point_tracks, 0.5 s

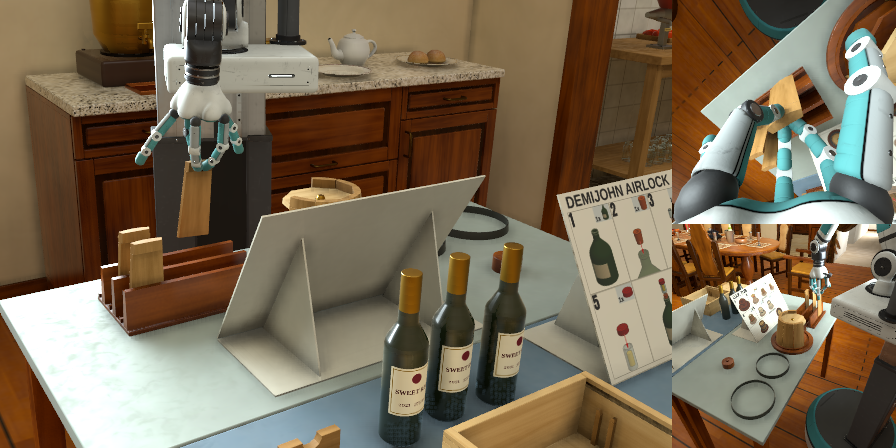R -249 -115 1386, -11 89 43, 55 42 -72, 11, tips 0 -13 147, 95 -31 142, 7 12 147, -7 12 146, -98 -32 141. Base. Camera 624, 4 -94 -35
0: (200.5, 96.2, 1.334)
1: (194.6, 156.9, 1.397)
2: (201.9, 163.1, 1.375)
3: (0.000, -0.013, 0.147)
4: (0.095, -0.031, 0.142)
5: (0.007, 0.012, 0.147)
6: (-0.007, 0.012, 0.146)
7: (-0.098, -0.032, 0.141)
base: (0.000, 0.000, 0.000)

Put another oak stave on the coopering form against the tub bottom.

0: (266.1, 92.3, 1.434)
1: (259.6, 149.9, 1.495)
2: (264.6, 153.6, 1.480)
3: (0.000, 0.004, 0.136)
4: (0.090, -0.029, 0.144)
5: (0.001, -0.003, 0.138)
6: (-0.002, 0.001, 0.138)
7: (-0.094, -0.031, 0.143)
